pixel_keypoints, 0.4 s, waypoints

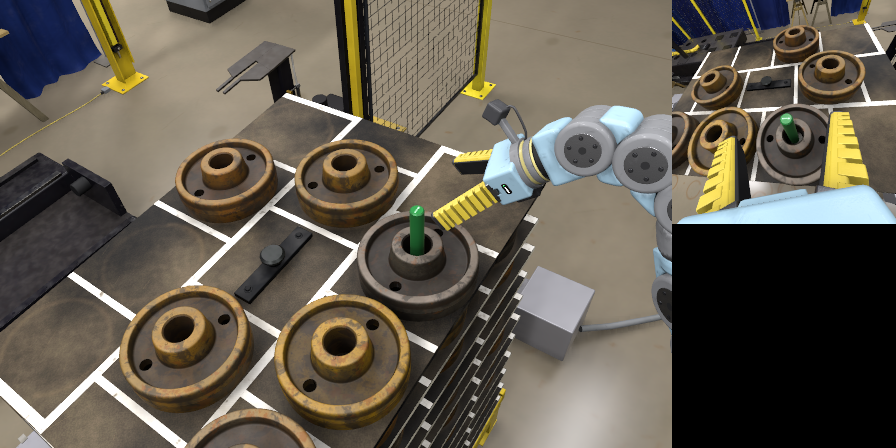R 167 -46 847, -66 25 71, 38 -71 60, 92. Camera 1969, -11 -68 -73

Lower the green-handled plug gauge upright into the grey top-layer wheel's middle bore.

done
